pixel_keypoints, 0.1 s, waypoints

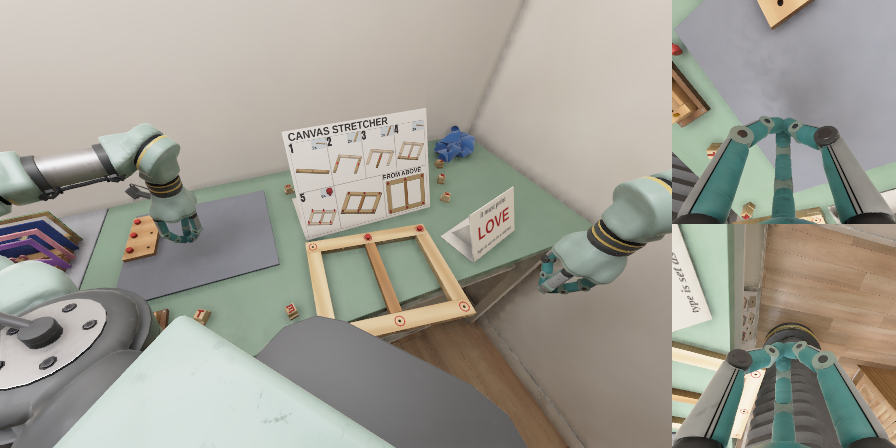R 438 128 507, 0 66 75, 2 75 -66, 0, tips 0 -6 146, 4 3 147, -5 2 147. L -373 31 615, -15 69 71, -32 -71 63, 0, tips 0 6 147, 6 -4 147, -5 -4 147. Base. Head 27 48. Camera 1421, 0 -66 -75

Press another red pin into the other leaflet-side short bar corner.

R755541501700569531719614469t500529478i464479463m537480462 L319488450331537450323548434t500486492i485509490m516510489 B500500500 E499499
